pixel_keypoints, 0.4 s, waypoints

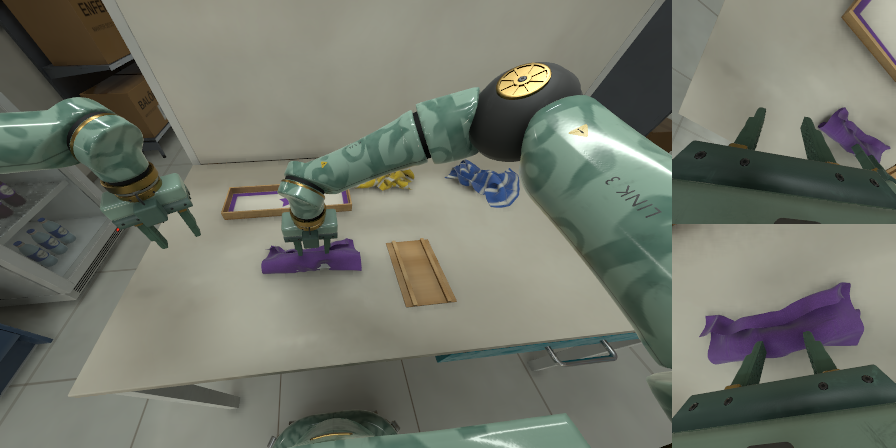R -55 61 552, -1 60 80, 99 -8 7, 53. L -316 23 457, 0 66 75, 86 -38 34, 50. Base. Head -6 49. Camera 1310, 0 -66 -75

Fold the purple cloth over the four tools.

R472490500463538500489534499 L306447501 B500500500 E504500
